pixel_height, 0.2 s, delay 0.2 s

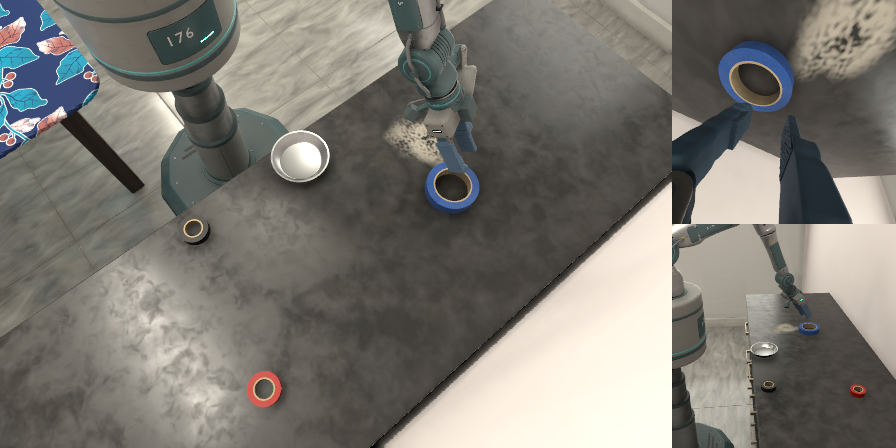R 262 816 475, 47 85 -23, 42 1 91, 40. Camera 904, -1 93 36, 100 1 0

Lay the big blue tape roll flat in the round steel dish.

R467145089500499499500
